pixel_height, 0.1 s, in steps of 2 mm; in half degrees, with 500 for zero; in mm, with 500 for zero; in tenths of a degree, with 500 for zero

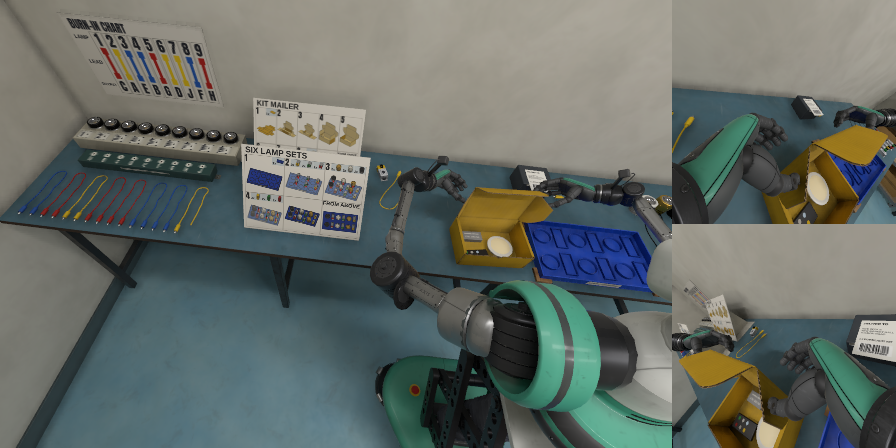R 728 760 663, -85 46 -24, -21 12 97, 53, tips 14 13 124, 21 81 125, 4 81 125, -12 81 122, -27 83 110. L 456 760 677, 82 46 -33, -31 -13 -94, 53, tips 14 -13 124, 21 -81 125, 4 -81 126, -12 -81 121, -28 -83 110. Base. Camera 1746, 4 82 58, 100 -5 0

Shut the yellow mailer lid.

R541198494500496500501t501500500i500500500m500500500r500499500l500500500 L464192493500503500501t501500500i500500500m500500500r500500500l500500500
